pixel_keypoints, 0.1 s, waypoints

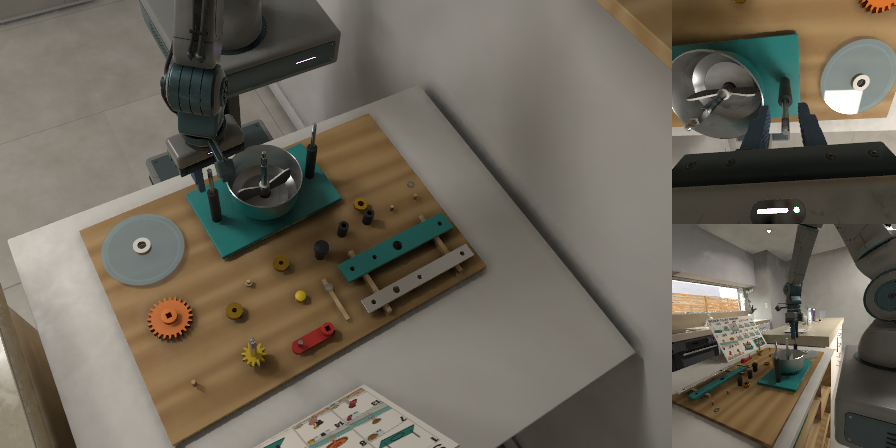R -215 -77 933, -11 49 87, -83 43 -35, 32. Base. Camera 954, 11 -49 -87

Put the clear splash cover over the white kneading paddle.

R360341452385402458354422456 B500500501
